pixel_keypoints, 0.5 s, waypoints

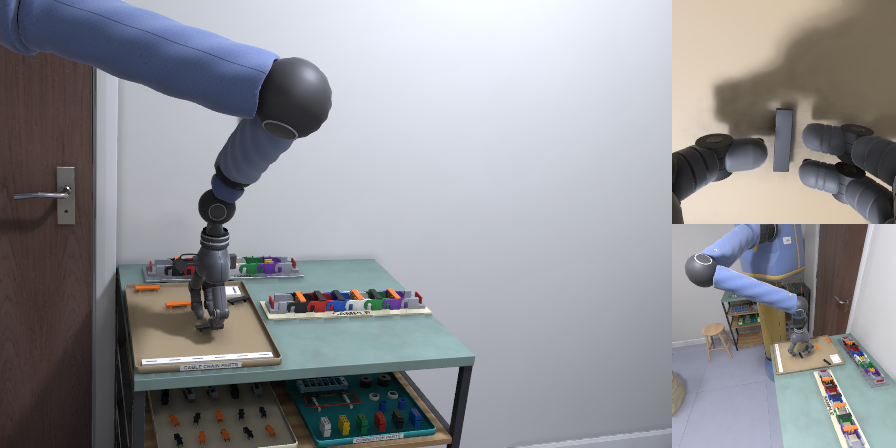R -276 211 1610, -12 94 33, -45 -34 83, 24, tips 0 -24 159, 15 22 160, -15 22 160. Base. Camera 717, 10 -95 -29

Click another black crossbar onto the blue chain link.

R376573501375653503370643499t500505500i500495500m500495500 B500500500
